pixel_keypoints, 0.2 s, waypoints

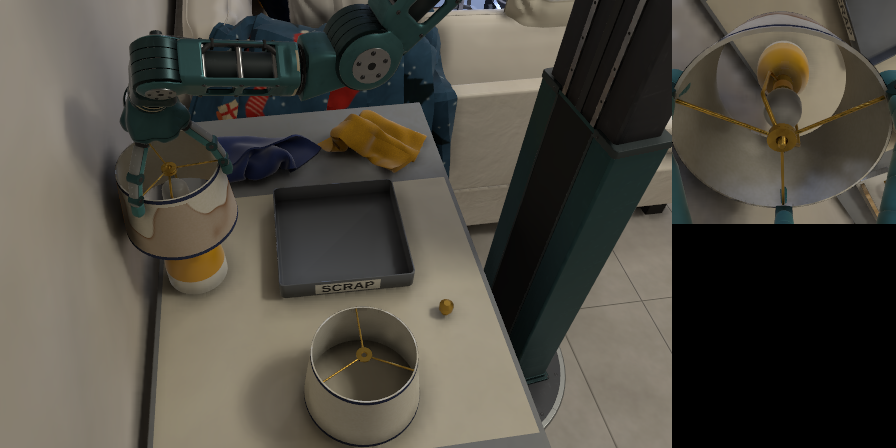R -262 -82 948, 0 66 75, 61 59 -53, 148, tips 0 -90 149, 76 44 150, -75 44 150. Base. Camera 921, 0 -66 -75

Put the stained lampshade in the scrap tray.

R314307475309362477356446478t500507502i490493504m510493504 B500500500
